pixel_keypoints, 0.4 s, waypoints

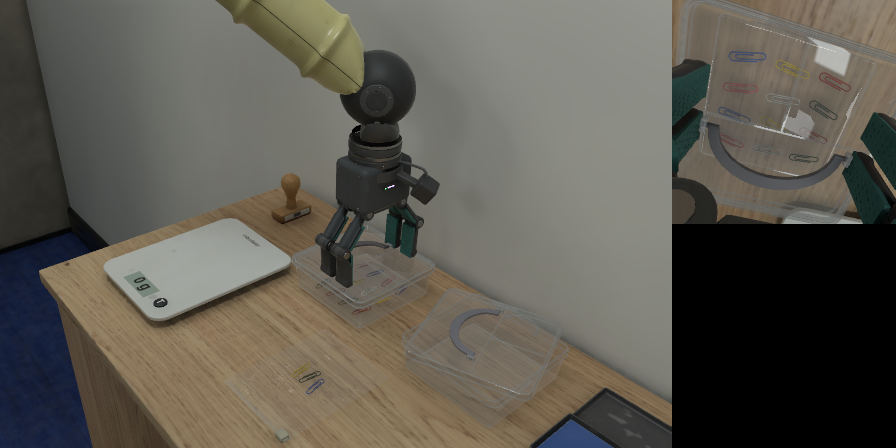R 44 47 872, -1 87 50, -77 31 -56, 100. Camera 534, 1 -87 -50

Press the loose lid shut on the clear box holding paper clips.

R535435504567533507493584499
